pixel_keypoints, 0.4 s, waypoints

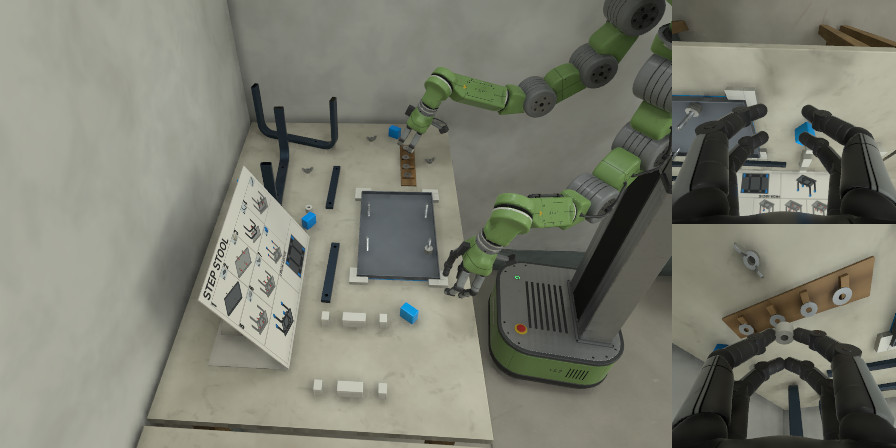R 233 -264 1583, -28 56 78, -43 65 -63, 16, tips 18 -15 147, 18 17 146, -18 6 143, -18 -6 143. L 288 142 1164, -30 65 70, -8 71 -70, 37, tips 18 27 147, 18 -27 146, -18 -26 147, -18 27 147. Base. Camera 1874, -4 -70 -71

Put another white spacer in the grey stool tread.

R587341497573378494571384500t500512496i500484494m500495498r500505498 L642541502618602499615571503t500500500i500500500m500500499r500499499 B500500500
